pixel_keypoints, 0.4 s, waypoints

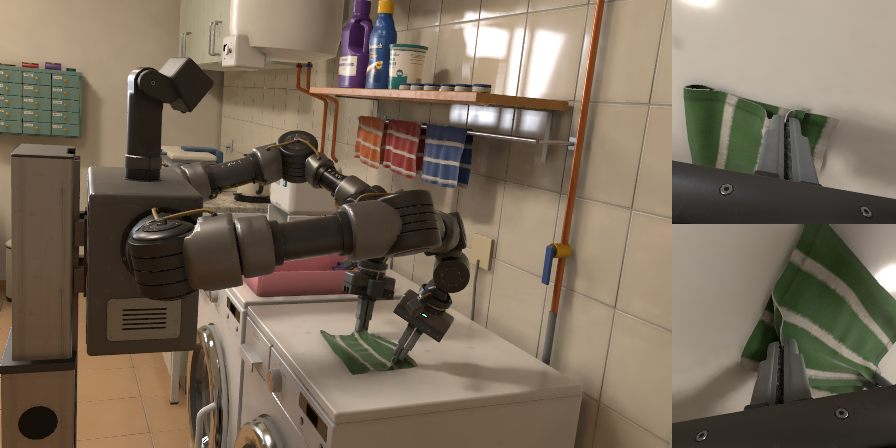R 136 266 1370, -45 83 32, -82 -53 22, 3. L 60 235 1513, -17 98 3, 91 15 40, 3. Base. Camera 1375, 8 -98 -18

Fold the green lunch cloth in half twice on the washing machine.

R591621502567694501560687500 L531576499529653502518653500 B500500500
